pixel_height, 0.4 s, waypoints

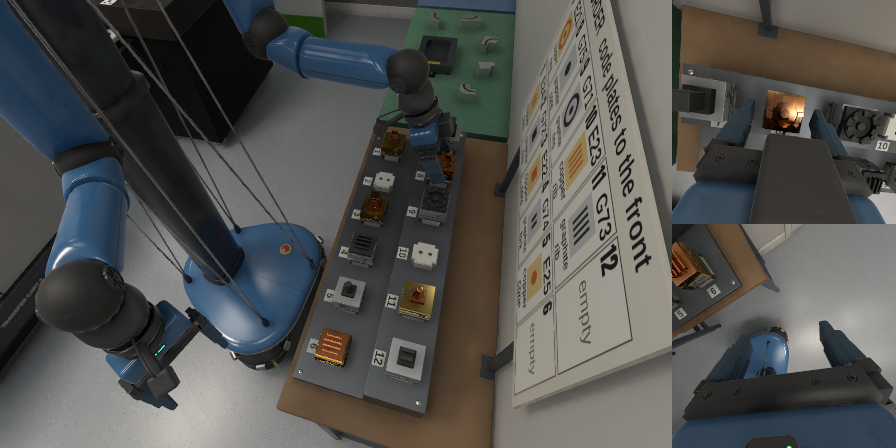R -253 554 121, 17 98 -12, -58 0 -82, 94. L 186 581 542, 39 91 -12, -29 0 -96, 80. Base. Camera 685, -6 83 56, 100 7 0

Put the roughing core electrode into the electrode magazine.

R192368131 L434135157 B500500500
